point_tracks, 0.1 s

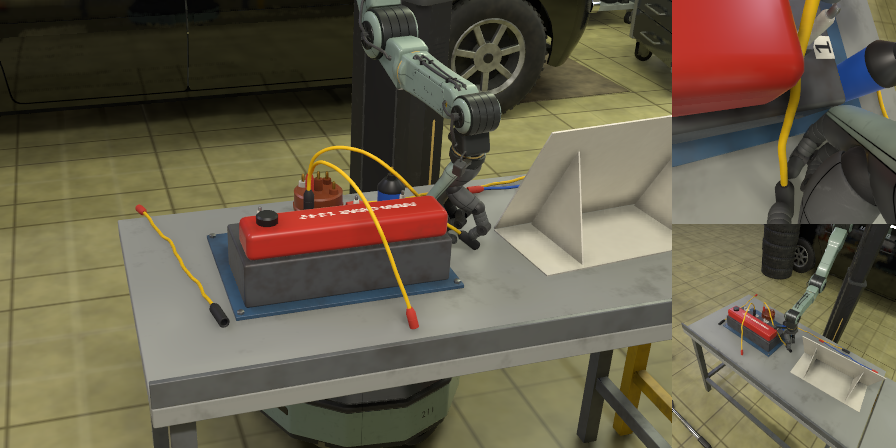R 246 32 1733, 44 86 27, -72 15 68, 16, tips 22 31 129, 23 81 131, 8 52 89, -13 49 79. Base. Camera 843, 2 -89 -46
0: (439.3, 184.7, 1.700)
1: (472.8, 238.5, 1.721)
2: (457.3, 241.1, 1.745)
3: (0.022, 0.031, 0.129)
4: (0.023, 0.081, 0.131)
5: (0.008, 0.052, 0.089)
6: (-0.013, 0.049, 0.079)
base: (0.000, 0.000, 0.000)

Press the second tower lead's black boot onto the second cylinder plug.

0: (439.4, 184.5, 1.701)
1: (471.3, 238.5, 1.723)
2: (458.9, 240.6, 1.743)
3: (0.022, 0.036, 0.129)
4: (0.023, 0.076, 0.131)
6: (-0.013, 0.049, 0.080)
